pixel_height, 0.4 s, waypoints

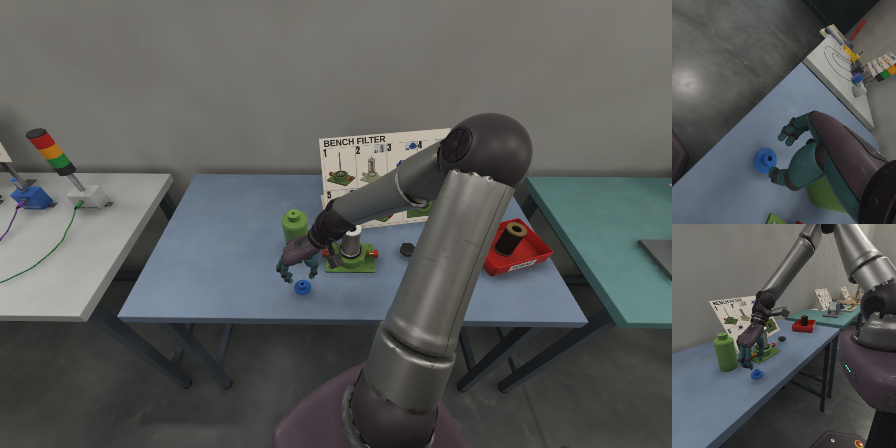R -95 674 438, 0 100 0, -99 0 -12, 43, tips 15 18 125, 23 75 126, 6 75 125, -10 40 66, -21 39 59. Base. Camera 742, 0 73 68, 100 0 0

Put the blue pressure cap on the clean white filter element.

R301283026t500500500i500500500m500500500r500500500l500500500 B500500500
